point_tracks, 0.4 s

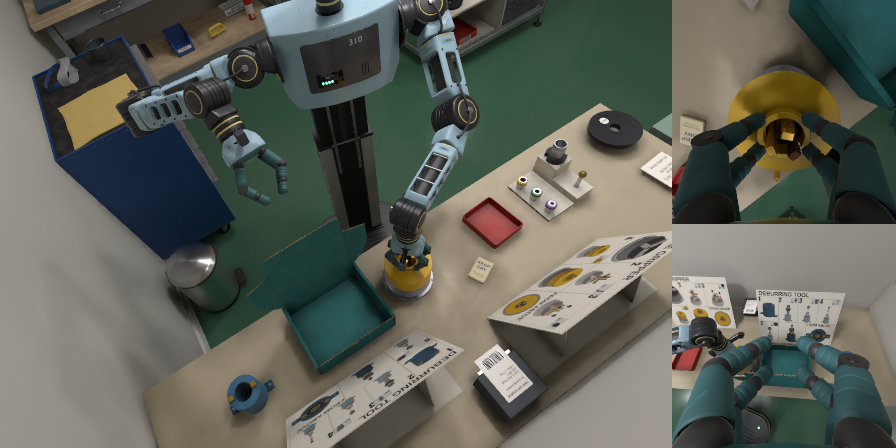R -127 -61 814, 55 82 15, -80 57 -21, 25, tips 19 -20 131, 19 21 131, -19 21 131, -19 -20 131. L 197 98 1117, 14 53 84, -95 -15 26, 35, tips 20 25 129, 19 -26 130, -19 -27 131, -19 27 131. Base. Camera 1138, -15 -53 -84
0: (237.1, 141.3, 0.796)
1: (281.2, 186.3, 0.819)
2: (262.5, 198.6, 0.809)
3: (0.019, -0.020, 0.131)
4: (0.019, 0.021, 0.131)
5: (-0.019, 0.021, 0.131)
6: (-0.019, -0.020, 0.131)
10: (406.9, 236.7, 1.017)
11: (396.8, 256.8, 1.124)
12: (416.8, 260.4, 1.110)
13: (0.020, 0.025, 0.129)
14: (0.019, -0.026, 0.130)
15: (-0.019, -0.027, 0.131)
16: (-0.019, 0.027, 0.131)
base: (0.000, 0.000, 0.000)

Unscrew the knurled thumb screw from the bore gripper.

0: (237.7, 141.4, 0.797)
1: (281.6, 186.4, 0.819)
2: (262.7, 198.8, 0.810)
3: (0.019, -0.021, 0.132)
4: (0.019, 0.022, 0.131)
10: (407.1, 226.5, 0.976)
11: (399.3, 248.9, 1.081)
12: (414.4, 251.5, 1.071)
13: (0.019, -0.001, 0.118)
14: (0.020, 0.018, 0.105)
15: (-0.018, 0.018, 0.105)
16: (-0.018, -0.018, 0.105)
